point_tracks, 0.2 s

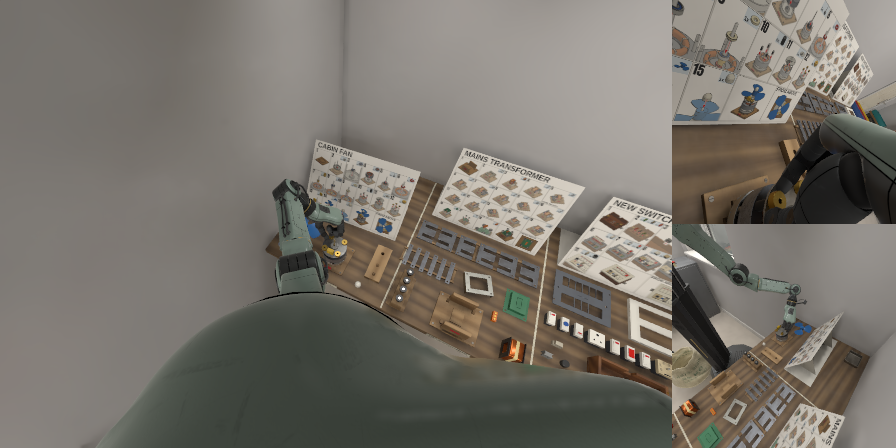R -16 41 1038, 8 74 67, 98 -17 7, 8, tips 19 37 149, 21 75 150, 8 52 90, -14 48 80. Base. Head -17 57. Camera 1001, 0 -54 -84
0: (327.4, 209.0, 0.958)
1: (327.0, 234.5, 1.037)
2: (334.2, 233.2, 1.039)
3: (0.019, 0.037, 0.149)
4: (0.021, 0.075, 0.150)
5: (0.008, 0.052, 0.090)
6: (-0.014, 0.048, 0.080)
base: (0.000, 0.000, 0.000)
head: (-0.302, 1.001)

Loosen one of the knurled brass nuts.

0: (325.8, 210.4, 0.957)
1: (328.4, 235.5, 1.037)
2: (333.3, 233.6, 1.040)
3: (0.020, 0.044, 0.148)
4: (0.022, 0.071, 0.149)
6: (-0.014, 0.048, 0.079)
